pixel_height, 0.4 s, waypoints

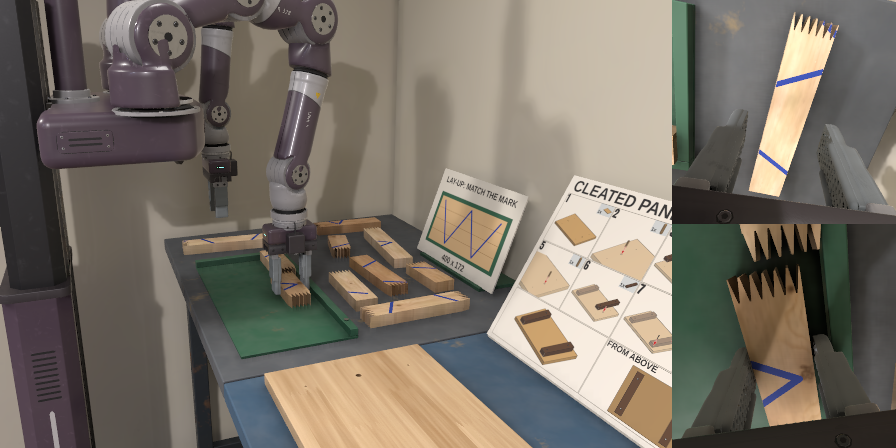R -89 453 1127, 0 100 0, 93 0 37, 47. L -276 375 1408, 0 100 0, -37 0 93, 58. Base. Camera 477, 0 28 96, 100 0 0

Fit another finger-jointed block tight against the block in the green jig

R289276039 L218208101500500500500 B500500500
